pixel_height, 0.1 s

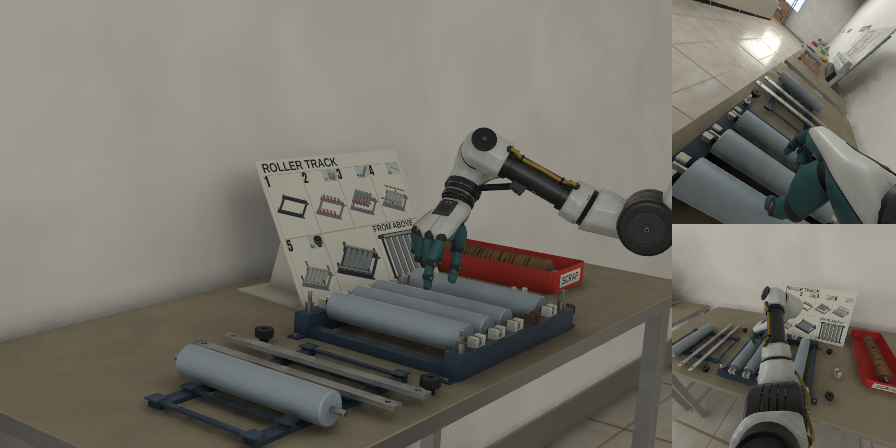R 202 421 1696, -3 100 -3, -62 -4 -79, 42, tips 15 9 124, 15 88 125, 6 44 75, -10 40 66, -21 39 59. Base. Camera 532, 1 19 98, 100 -5 0

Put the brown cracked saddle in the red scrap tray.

R463278111501500499487t500506500i500488500m500500500r500500500l500501499
